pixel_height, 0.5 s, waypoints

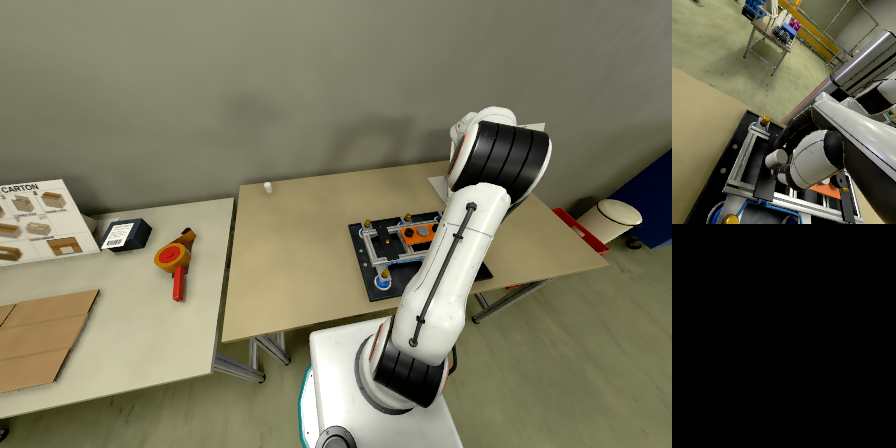R 412 592 485, 0 100 0, 2 0 -100, 26, tips 21 42 177, 34 89 179, 9 89 179, -14 57 94, -30 56 84. Base. Camera 726, 0 78 63, 100 0 0

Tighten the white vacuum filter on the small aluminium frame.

R456222133500574499481t503518495i498489497m499492496r500500494l501501494 B500500500
